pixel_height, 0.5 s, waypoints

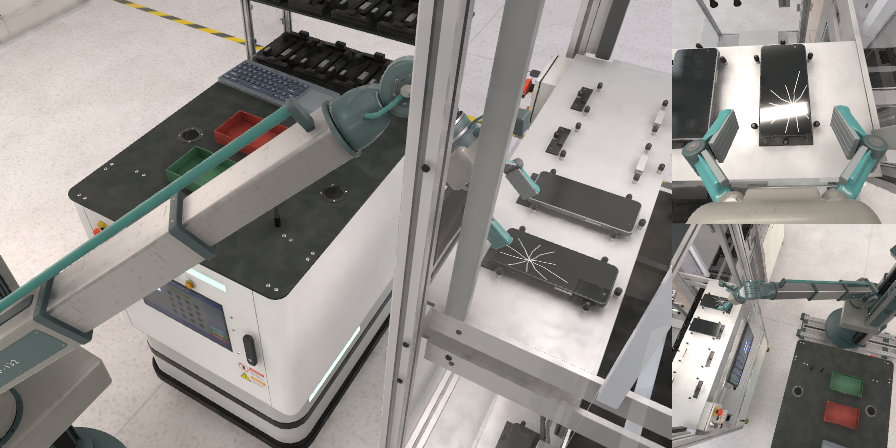R 236 556 565, 65 64 -40, -52 0 -86, 96. Base. Camera 954, -1 71 71, 100 1 0

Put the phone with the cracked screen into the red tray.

R540250358 B500500500
